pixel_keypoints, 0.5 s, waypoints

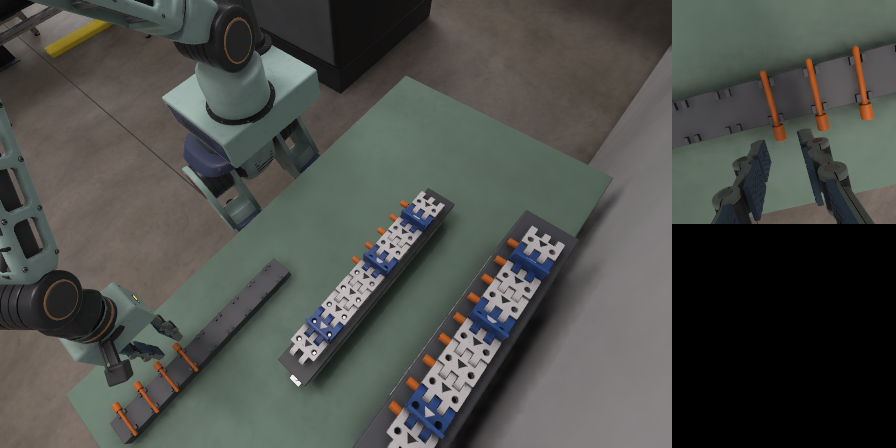R -315 215 639, 8 47 88, -65 70 -31, 30. Base. Camera 708, -8 -47 -88

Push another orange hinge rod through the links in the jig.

R297657537344662529325691532 B500500500
